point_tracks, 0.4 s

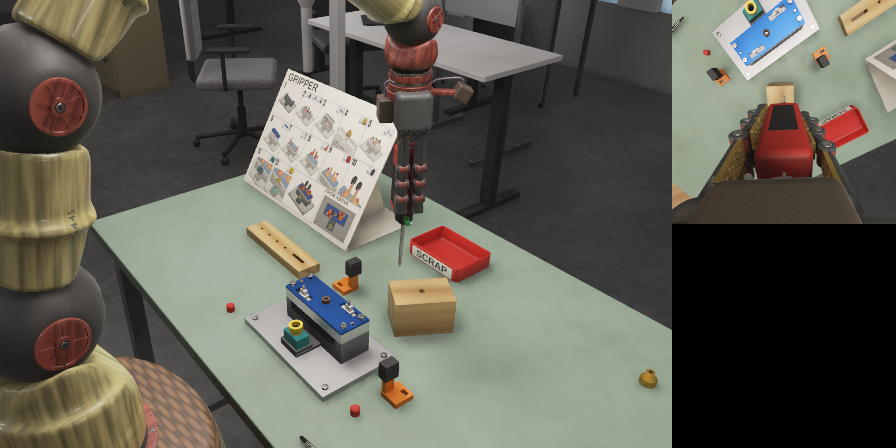R 111 -48 1020, 2 87 50, -10 -50 86, 41. Camera 735, 0 -86 -51
0: (407.4, 122.1, 0.960)
1: (408.4, 201.8, 0.993)
2: (400.8, 184.4, 1.046)

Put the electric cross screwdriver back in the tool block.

0: (432.0, 147.8, 0.974)
1: (432.3, 223.9, 1.012)
2: (425.0, 208.5, 1.056)
